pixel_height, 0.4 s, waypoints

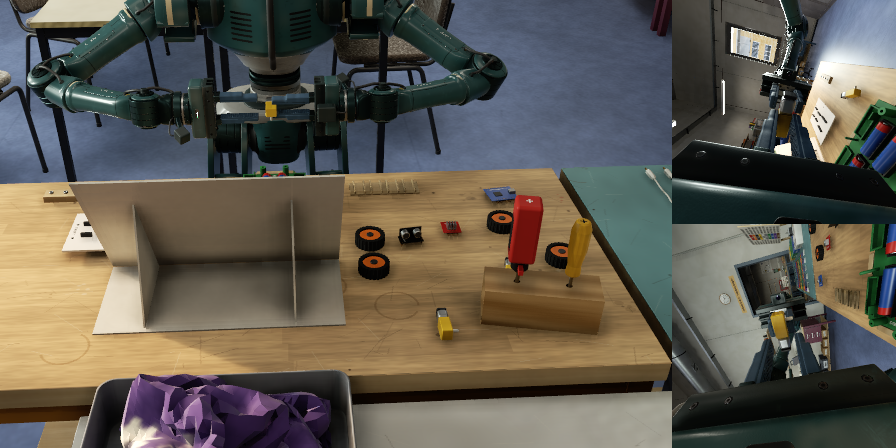R -168 634 1433, 100 0 6, 0 100 0, 31. L -116 632 1429, -100 0 -6, 0 100 0, 18. Base. Camera 844, 0 54 84, 100 0 0

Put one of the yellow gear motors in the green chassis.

R263105212500500500500 L277106212500500500494
